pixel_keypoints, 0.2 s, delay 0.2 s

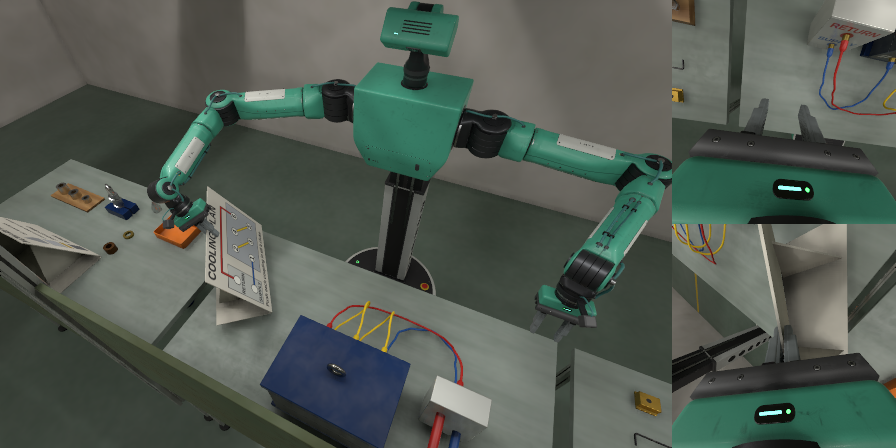R -407 34 1142, 55 65 53, -83 49 26, 3. L 526 270 858, -10 82 57, -90 -31 29, 45. Base. Camera 1138, -2 -67 -74

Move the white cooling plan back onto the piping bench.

R370495469401518488399522484 L730609500693651500721667500 B500500500
